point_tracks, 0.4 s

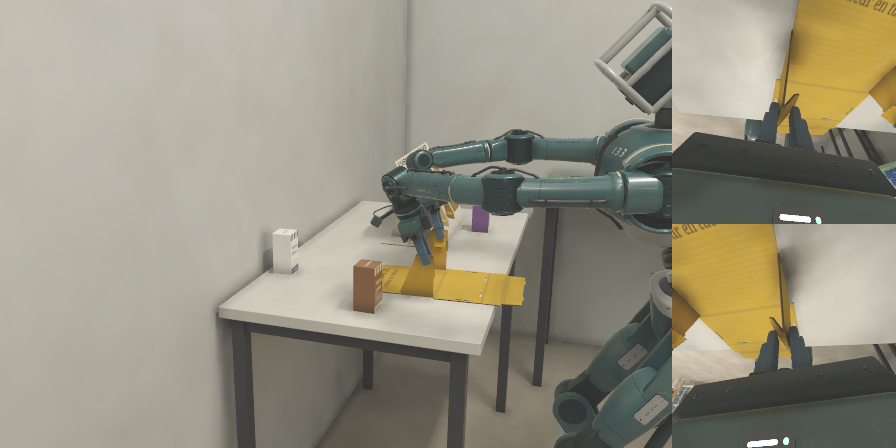R 290 27 1904, 29 96 3, 30 -12 95, 16. L 225 83 1703, 37 89 28, 29 -40 87, 16. Base. Camera 647, -1 -96 -27
0: (427.4, 191.3, 1.901)
1: (438.8, 233.6, 1.887)
2: (440.8, 231.9, 1.921)
10: (409.1, 213.6, 1.669)
11: (426.9, 253.4, 1.718)
12: (424.3, 259.9, 1.687)
base: (0.000, 0.000, 0.000)

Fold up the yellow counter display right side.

0: (424.8, 203.5, 1.891)
1: (437.3, 245.7, 1.893)
2: (439.4, 242.0, 1.926)
10: (409.2, 222.8, 1.697)
11: (425.7, 265.1, 1.733)
12: (423.2, 269.8, 1.700)
